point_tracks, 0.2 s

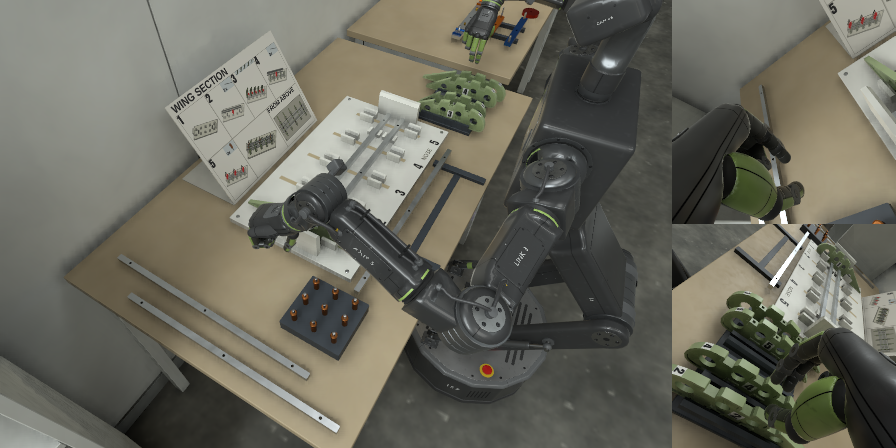R 451 -536 1393, -4 65 75, -51 64 -58, 20, tips 15 29 124, 24 64 125, 7 64 126, -10 40 66, -21 39 60. L -114 37 862, -1 62 78, 90 34 -26, 12, tips 15 -28 125, 15 -65 125, 7 -44 74, -10 -40 66, -21 -39 60. Base. Camera 884, 0 -62 -78
0: (487.3, 17.5, 1.302)
1: (477.9, 52.9, 1.404)
2: (473.9, 58.0, 1.381)
3: (0.015, 0.029, 0.124)
4: (0.024, 0.064, 0.125)
5: (0.007, 0.064, 0.126)
6: (-0.010, 0.040, 0.066)
7: (-0.021, 0.039, 0.060)
10: (271.2, 201.7, 0.768)
11: (284.4, 244.6, 0.858)
12: (270.5, 239.0, 0.866)
13: (0.015, -0.028, 0.125)
14: (0.015, -0.065, 0.125)
15: (0.007, -0.044, 0.074)
16: (-0.010, -0.040, 0.066)
17: (-0.021, -0.039, 0.060)
base: (0.000, 0.000, 0.000)

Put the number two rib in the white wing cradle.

0: (487.3, 17.6, 1.305)
1: (478.0, 53.0, 1.407)
2: (474.0, 58.0, 1.384)
3: (0.015, 0.029, 0.125)
4: (0.024, 0.065, 0.126)
7: (-0.021, 0.040, 0.059)
10: (272.1, 199.4, 0.768)
11: (284.9, 242.5, 0.858)
12: (271.3, 237.0, 0.866)
14: (0.015, -0.066, 0.126)
15: (0.007, -0.044, 0.075)
